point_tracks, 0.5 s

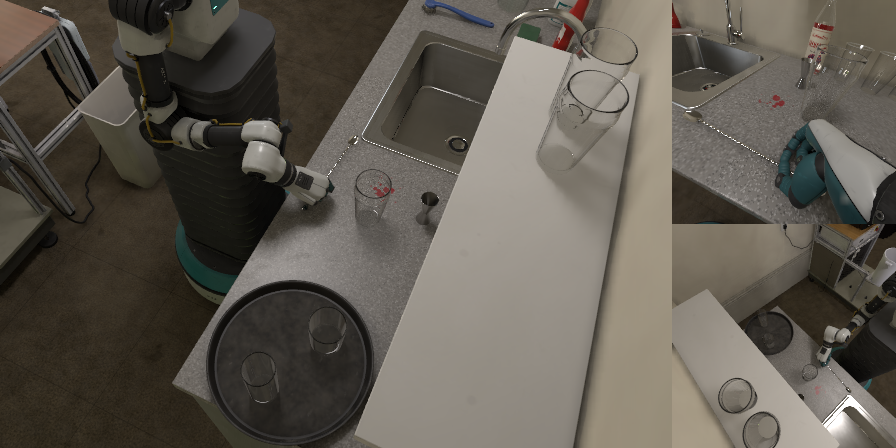R -44 -92 1317, 12 14 98, 93 33 -16, 0, tips 17 40 106, 20 49 107, 6 45 63, -10 43 56, -22 42 51. Camera 1079, 5 -53 -85
0: (310.5, 176.6, 1.198)
1: (314.5, 186.0, 1.318)
2: (321.7, 188.4, 1.315)
3: (0.017, 0.040, 0.106)
4: (0.020, 0.049, 0.107)
5: (0.006, 0.045, 0.063)
6: (-0.010, 0.043, 0.056)
7: (-0.022, 0.042, 0.051)

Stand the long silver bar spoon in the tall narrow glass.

0: (309.7, 175.1, 1.198)
1: (312.0, 185.2, 1.318)
2: (322.3, 188.9, 1.314)
3: (0.017, 0.030, 0.108)
4: (0.017, 0.064, 0.108)
5: (0.006, 0.044, 0.073)
6: (-0.010, 0.040, 0.063)
7: (-0.021, 0.039, 0.059)
